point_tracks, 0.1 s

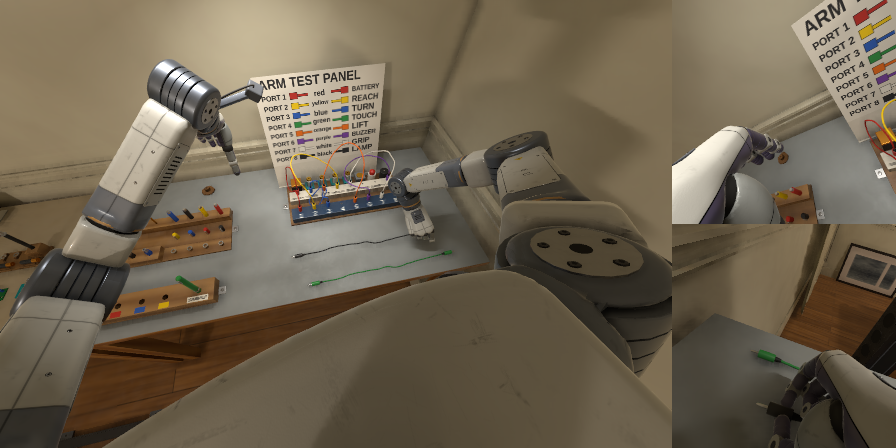R 321 33 834, 40 42 82, 21 83 -53, 1, tips 17 34 106, 18 57 108, 7 45 63, -10 42 56, -22 42 51. L -255 -167 565, 0 54 84, 46 75 -48, 96, tips 15 12 123, 21 -106 124, 4 -106 125, -13 -107 122, -28 -104 102. Base. Camera 741, 0 -54 -84
0: (422.5, 217.3, 0.736)
1: (424.4, 229.7, 0.840)
2: (426.8, 234.8, 0.828)
3: (0.017, 0.034, 0.106)
4: (0.018, 0.057, 0.108)
5: (0.007, 0.045, 0.063)
6: (-0.010, 0.042, 0.056)
7: (-0.022, 0.042, 0.051)
10: (205.6, 105.6, 0.464)
11: (235.0, 168.9, 0.537)
12: (223.0, 139.7, 0.593)
13: (0.015, 0.012, 0.123)
14: (0.021, -0.106, 0.124)
15: (0.004, -0.106, 0.125)
16: (-0.013, -0.107, 0.122)
17: (-0.028, -0.104, 0.102)
base: (0.000, 0.000, 0.000)

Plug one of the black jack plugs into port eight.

0: (430.7, 209.5, 0.711)
1: (425.0, 226.3, 0.817)
2: (427.1, 231.1, 0.806)
3: (0.018, 0.040, 0.104)
4: (0.019, 0.051, 0.105)
10: (205.7, 105.6, 0.464)
11: (235.1, 168.9, 0.537)
12: (223.1, 139.7, 0.592)
